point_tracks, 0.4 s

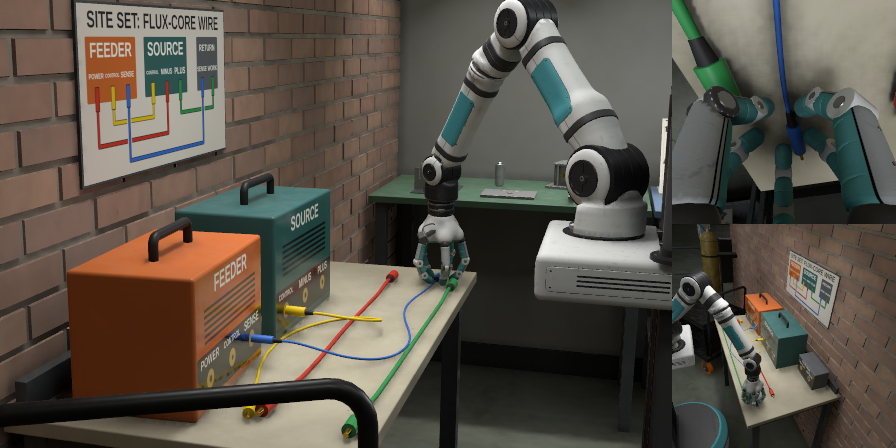R 241 120 2183, 2 96 27, -10 -27 96, 40, tips 0 -28 146, 27 -9 146, 17 22 147, -17 23 147, -27 -9 146. Base. Camera 1359, 1 -98 -20
0: (439.8, 224.9, 2.150)
1: (441.9, 278.9, 2.154)
2: (436.5, 270.7, 2.211)
3: (0.000, -0.028, 0.146)
4: (0.027, -0.009, 0.146)
5: (0.017, 0.022, 0.147)
6: (-0.017, 0.023, 0.147)
7: (-0.027, -0.009, 0.146)
base: (0.000, 0.000, 0.000)

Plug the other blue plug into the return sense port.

0: (439.9, 225.3, 2.151)
1: (441.5, 278.5, 2.160)
2: (437.1, 271.8, 2.206)
3: (0.000, -0.022, 0.147)
4: (0.022, -0.007, 0.147)
5: (0.011, 0.016, 0.147)
6: (-0.012, 0.017, 0.147)
7: (-0.020, -0.007, 0.147)
